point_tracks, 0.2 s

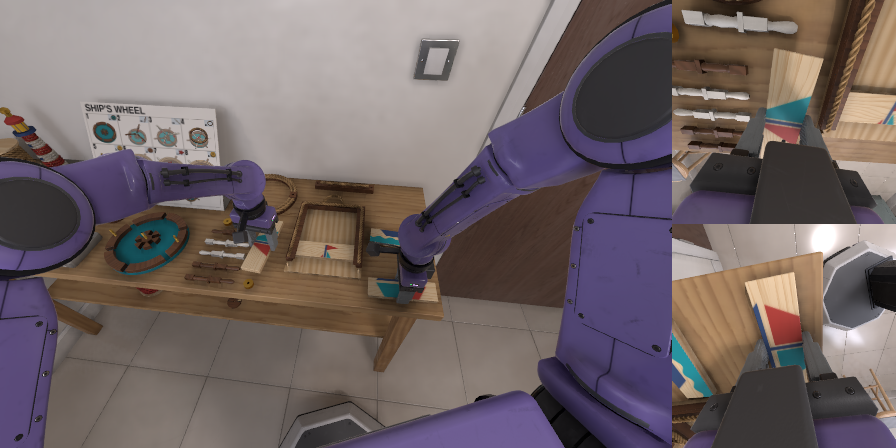R 164 159 632, 0 66 75, -9 74 -66, 49. L -193 49 680, 0 66 75, 98 17 -14, 49. Base. Camera 594, 0 -66 -75
0: (412.3, 260.5, 0.542)
1: (400.2, 275.1, 0.654)
2: (402.3, 300.5, 0.609)
10: (251.4, 209.9, 0.589)
11: (274.6, 243.6, 0.675)
12: (250.4, 239.1, 0.685)
base: (0.000, 0.000, 0.000)

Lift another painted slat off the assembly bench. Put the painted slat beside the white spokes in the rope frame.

0: (412.4, 260.5, 0.542)
1: (400.4, 276.8, 0.651)
2: (402.2, 298.5, 0.612)
10: (256.3, 210.4, 0.575)
11: (276.5, 246.2, 0.657)
12: (257.5, 238.7, 0.673)
